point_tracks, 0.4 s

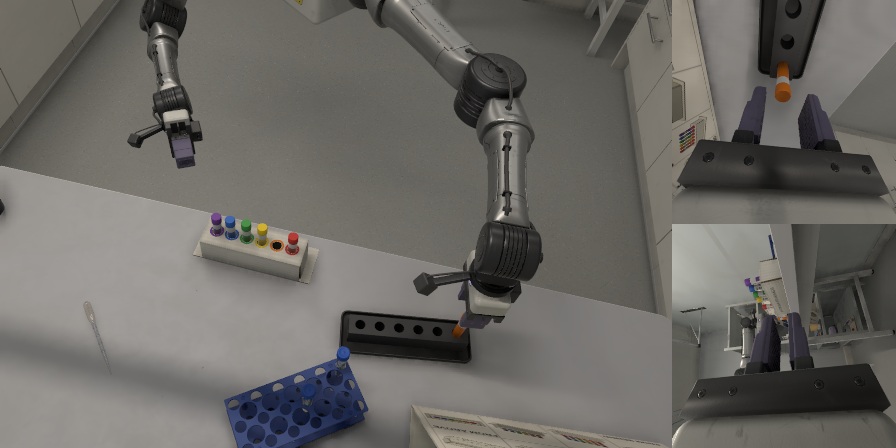R -328 -142 1225, 30 79 -53, -8 57 82, 13. L 221 137 916, -8 57 81, 7 -81 58, 38. Base. Camera 937, 8 -58 -81
0: (175.5, 118.9, 1.288)
1: (182.9, 152.4, 1.211)
2: (184.9, 162.5, 1.238)
10: (494.1, 270.1, 0.818)
11: (469.9, 291.9, 0.933)
12: (472.3, 323.8, 0.899)
base: (0.000, 0.000, 0.000)

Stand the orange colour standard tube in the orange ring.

0: (175.6, 118.9, 1.288)
1: (183.0, 152.4, 1.211)
2: (185.0, 162.5, 1.238)
10: (489.3, 276.8, 0.834)
11: (466.3, 299.1, 0.947)
12: (468.8, 328.5, 0.915)
